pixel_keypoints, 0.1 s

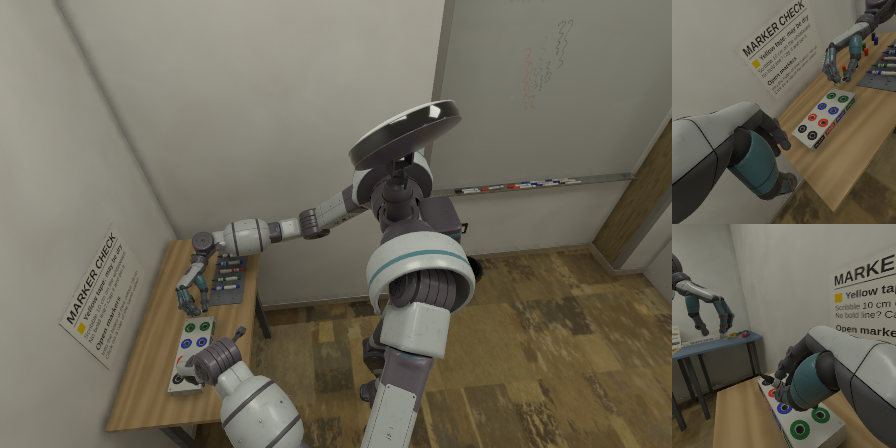R -491 307 1312, 39 92 -4, -65 25 -72, 10, tips 21 45 154, 34 75 155, 9 76 154. L -367 442 1029, 5 72 69, 96 16 -24, 40, tips 21 -28 153, 34 -88 154, 9 -88 154. Base. Camera 2056, -5 -72 -69

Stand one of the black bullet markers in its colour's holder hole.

R349589494362634478357637485t501510497i499494498m500495498 L358700500381735499361724501t500500500i500501500m500501500 B500500500
